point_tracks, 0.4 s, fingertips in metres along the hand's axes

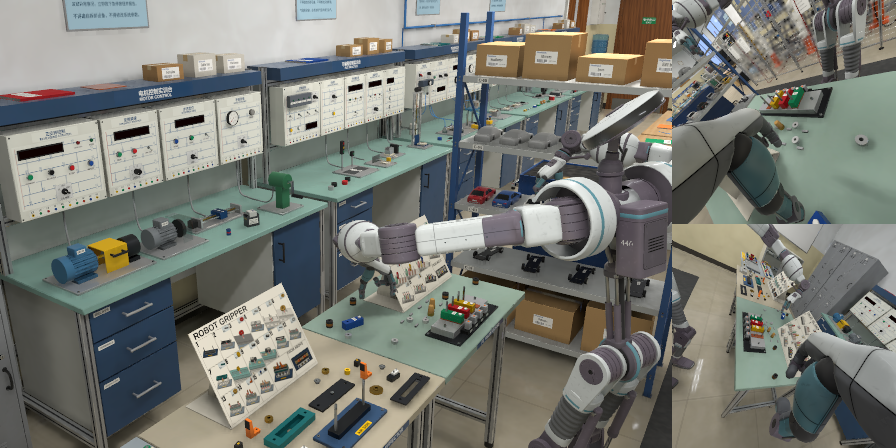R 882 -111 2634, 0 94 34, -93 12 -34, 22, tips 24 29 133, 25 88 135, 9 54 92. L 156 259 2356, -1 92 39, -97 8 -21, 67, tips 21 1 153, 21 -117 155, 9 -55 93. Base. Camera 1169, 0 -94 -34
0: (549.1, 168.6, 2.593)
1: (549.7, 195.9, 2.641)
2: (541.6, 197.0, 2.627)
3 thumb: (0.024, 0.029, 0.133)
4 index: (0.025, 0.088, 0.135)
5 middle: (0.009, 0.054, 0.092)
10: (377.7, 263.6, 2.309)
11: (365.4, 293.4, 2.347)
12: (387.7, 291.0, 2.365)
13 thumb: (0.021, 0.001, 0.153)
14 index: (0.021, -0.117, 0.155)
15 middle: (0.009, -0.055, 0.093)
base: (0.000, 0.000, 0.000)

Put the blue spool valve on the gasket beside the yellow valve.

0: (549.1, 168.8, 2.594)
1: (549.8, 196.1, 2.641)
2: (541.6, 197.1, 2.627)
3 thumb: (0.025, 0.029, 0.133)
10: (357.4, 276.6, 2.319)
11: (346.7, 308.2, 2.341)
12: (366.4, 303.1, 2.381)
14 index: (0.021, -0.117, 0.154)
15 middle: (0.009, -0.055, 0.092)
